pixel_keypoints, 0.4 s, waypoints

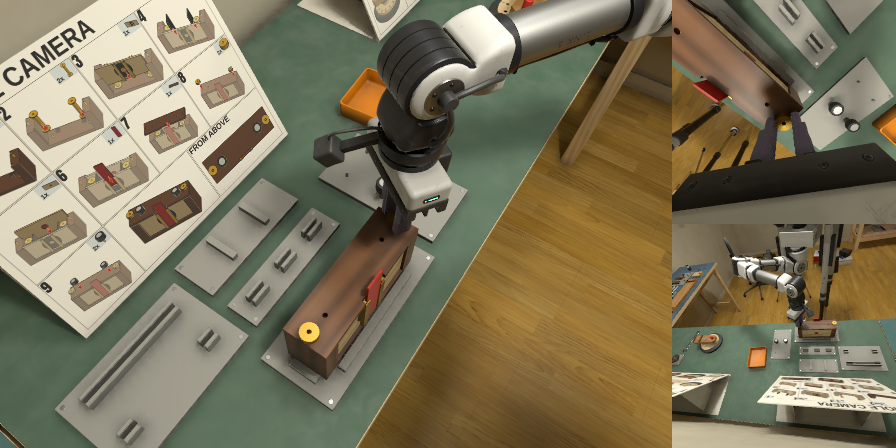R 74 -12 636, -1 53 85, -36 -79 50, 21. Camera 636, 1 -53 -85

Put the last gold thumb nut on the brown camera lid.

R571389504555502505562469501
